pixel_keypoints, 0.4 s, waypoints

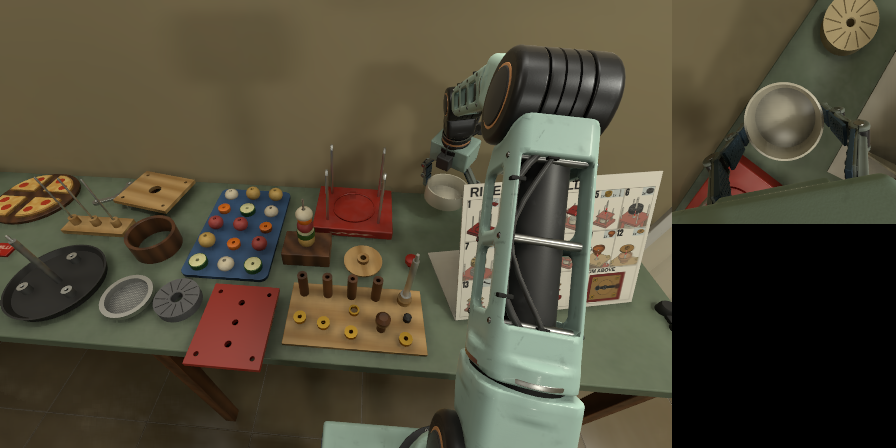R 307 -95 850, 18 54 82, 72 50 -48, 111. Base. Head 4 46. Camera 637, 0 -69 -72

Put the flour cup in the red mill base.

R604330363573381374620400395 B500500500 E501500
